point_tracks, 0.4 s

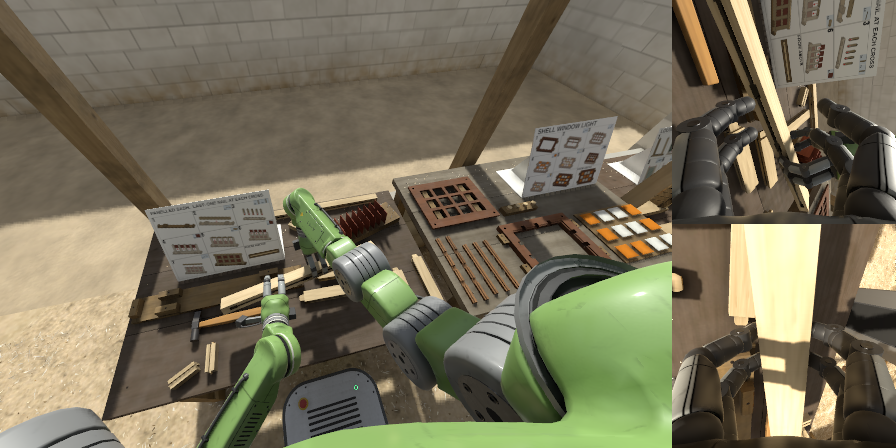R -67 154 828, 17 85 50, 36 42 -83, 40, tips 19 -28 146, 18 28 146, -18 28 146, -18 -28 146. L -181 198 698, -26 -24 93, 3 -97 -24, 62, tips 18 41 147, 18 -37 147, -18 -37 147, -18 37 147. Base. Head -14 53. Camera 1625, 0 -61 -80
0: (308.2, 239.1, 0.768)
1: (313.4, 262.4, 0.853)
2: (318.5, 272.3, 0.803)
3: (0.019, -0.028, 0.146)
4: (0.018, 0.028, 0.146)
5: (-0.018, 0.028, 0.146)
6: (-0.018, -0.028, 0.146)
10: (274.6, 314.9, 0.586)
11: (273.1, 277.5, 0.688)
12: (274.0, 302.7, 0.708)
13: (0.018, 0.041, 0.147)
14: (0.018, -0.037, 0.147)
15: (-0.018, -0.037, 0.147)
16: (-0.018, 0.037, 0.147)
base: (0.000, 0.000, 0.000)
head: (-0.247, 0.919)

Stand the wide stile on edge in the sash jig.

0: (308.5, 237.7, 0.768)
1: (313.9, 262.2, 0.847)
2: (317.9, 269.6, 0.810)
3: (0.018, 0.005, 0.131)
4: (0.018, -0.017, 0.123)
5: (-0.018, -0.017, 0.123)
6: (-0.018, 0.017, 0.122)
10: (311.5, 320.5, 0.642)
11: (297.6, 283.0, 0.723)
12: (303.2, 300.1, 0.760)
13: (0.018, 0.036, 0.147)
14: (0.018, -0.036, 0.147)
15: (-0.018, -0.036, 0.147)
16: (-0.018, 0.036, 0.147)
